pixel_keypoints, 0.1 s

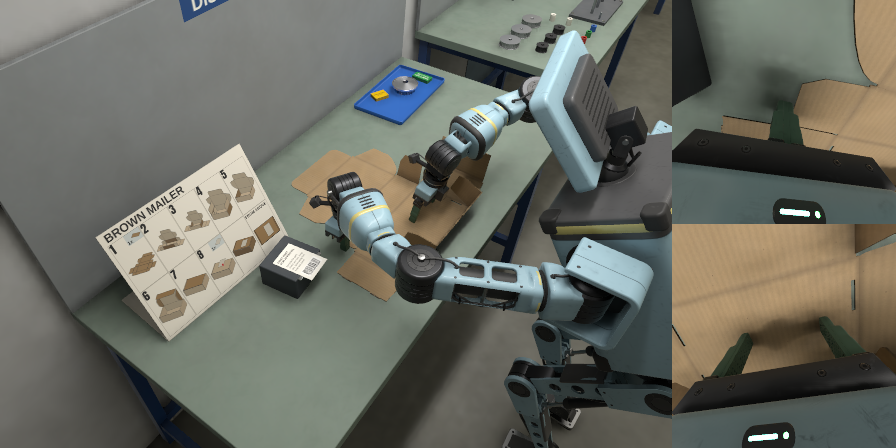R 251 -46 1552, -13 61 79, 61 -58 54, 94. L 24 59 1461, 1 70 71, 60 -57 56, 0. Base. Camera 1102, -2 -70 -72

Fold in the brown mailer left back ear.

R595440507574499505595463508 L508482506511524507505533504 B500500500
